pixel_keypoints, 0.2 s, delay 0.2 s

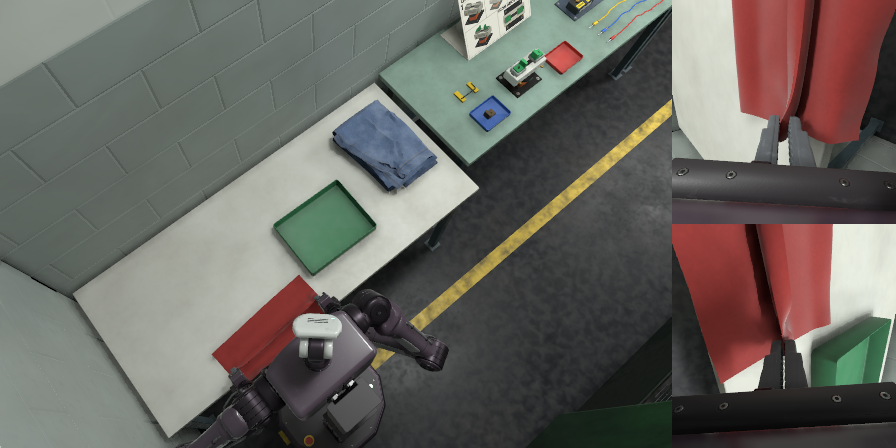R -72 296 2208, -46 -22 86, -47 -76 -44, 2. L -378 557 2106, -46 -23 86, 47 76 45, 9. Base. Camera 2206, 1 -36 -93

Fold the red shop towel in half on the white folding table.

R490617488479606491475597489 L404734488396714488393709491 B500500500
